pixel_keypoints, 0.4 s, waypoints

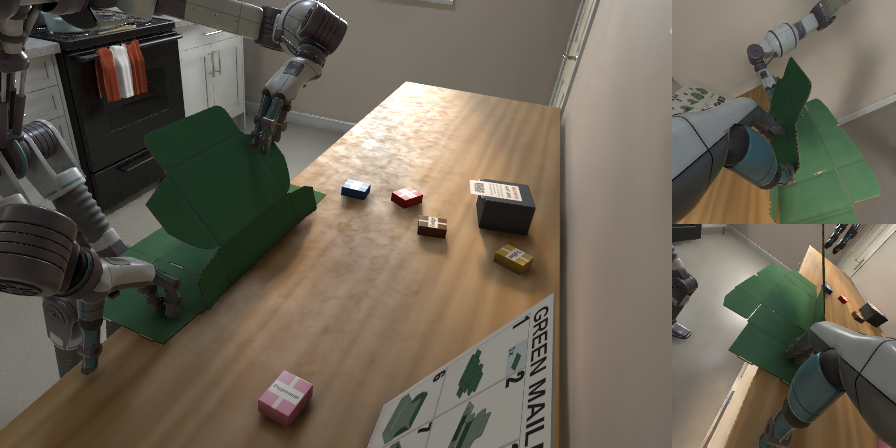R -315 164 730, -6 86 51, 45 -43 78, 119, tips 21 -14 152, 30 129 154, 6 130 155. L -135 -194 1039, -23 86 46, 31 -38 87, 62, tips 21 -46 153, 33 -125 155, 6 -131 155. Base. Camera 1416, 7 -85 -52

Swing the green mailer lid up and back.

R285568511257706505328627507t500500500i500500500m498503500 L483291558472370535460369525t500500500i500497499m500500500 B500500500
